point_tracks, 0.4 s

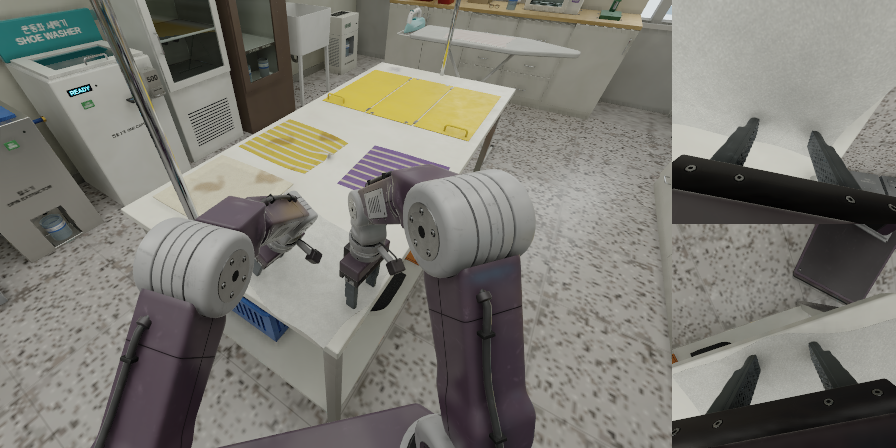R 59 156 718, 0 72 70, -64 53 -55, 65. L -170 93 778, -36 42 83, -64 54 -55, 65. Camera 1474, 0 -72 -69
0: (364.0, 257.1, 0.634)
1: (371.1, 278.7, 0.741)
2: (349.3, 302.8, 0.695)
10: (277.0, 242.4, 0.678)
11: (253.9, 270.7, 0.754)
12: (279.6, 250.3, 0.801)

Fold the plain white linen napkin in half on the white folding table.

0: (363.7, 257.9, 0.637)
1: (370.8, 279.5, 0.743)
2: (349.1, 303.5, 0.696)
10: (278.5, 235.9, 0.675)
11: (255.2, 265.3, 0.751)
12: (281.0, 245.1, 0.798)
